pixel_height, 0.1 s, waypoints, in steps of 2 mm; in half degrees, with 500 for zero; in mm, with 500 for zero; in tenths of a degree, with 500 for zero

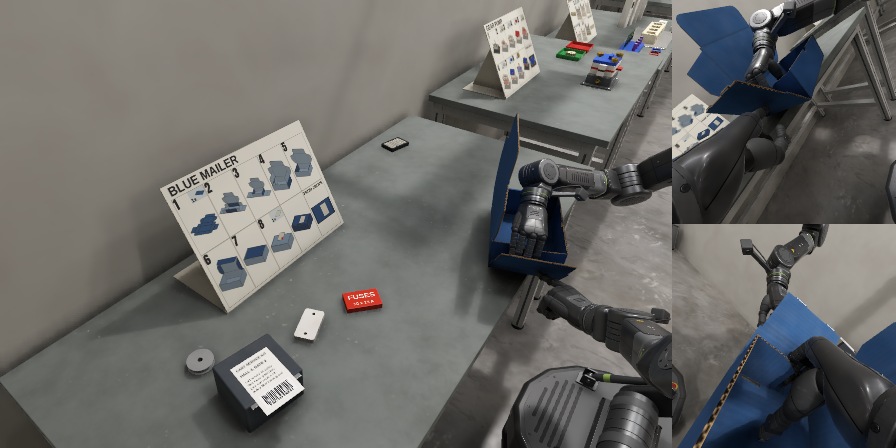R 461 736 835, -11 94 -31, -31 -33 -89, 57, tips 15 -20 120, 21 52 124, 4 52 124, -12 53 120, -26 77 112. L 477 770 694, -9 94 33, 25 34 -91, 0, tips 32 -78 95, 19 -144 96, 5 -40 64, -9 -38 59, -22 -38 55. Base. Camera 1550, 0 60 80, 100 -1 0

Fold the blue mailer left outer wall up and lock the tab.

R528262409499500500497t501504501i500499499m500500500r500500501l501498500 L551322386498500499500t500500500i509497496m500500499r500500500l500501500 B500500500
